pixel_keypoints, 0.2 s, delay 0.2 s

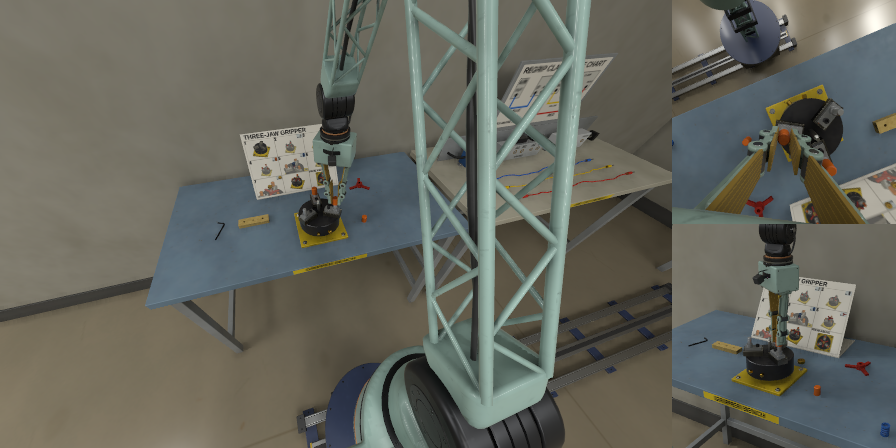R -3 -100 843, 0 67 74, -97 -19 17, 22. Camera 745, 0 -67 -74

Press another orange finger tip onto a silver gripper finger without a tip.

R498424514501463515496462511
